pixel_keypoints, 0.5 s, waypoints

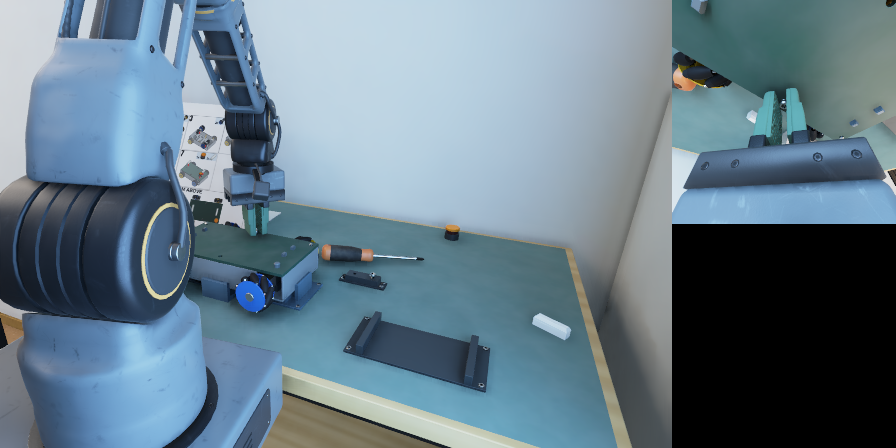R -145 3 759, -3 94 35, -89 14 -44, 10. Base. Camera 362, 3 -93 -35

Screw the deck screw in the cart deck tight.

R417403500429498503410503498 B500500500
